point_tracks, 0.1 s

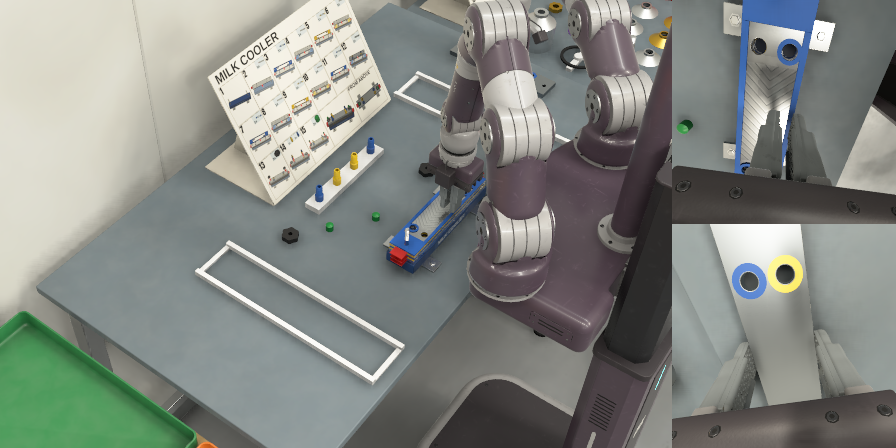R 397 -373 2300, 0 68 73, -64 56 -52, 58. L 224 -43 1903, 0 68 74, 79 46 -42, 11. Base. Camera 1445, 0 -68 -73
0: (510.2, 22.4, 2.212)
1: (512.5, 56.9, 2.320)
2: (494.3, 72.7, 2.279)
10: (455.8, 156.2, 1.815)
11: (456.6, 204.4, 1.897)
12: (443.4, 197.3, 1.910)
base: (0.000, 0.000, 0.000)

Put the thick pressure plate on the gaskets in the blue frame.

0: (510.7, 15.7, 2.195)
1: (511.7, 51.7, 2.301)
2: (496.0, 65.8, 2.264)
10: (431.3, 155.6, 1.809)
11: (440.5, 209.1, 1.882)
12: (413.1, 192.1, 1.913)
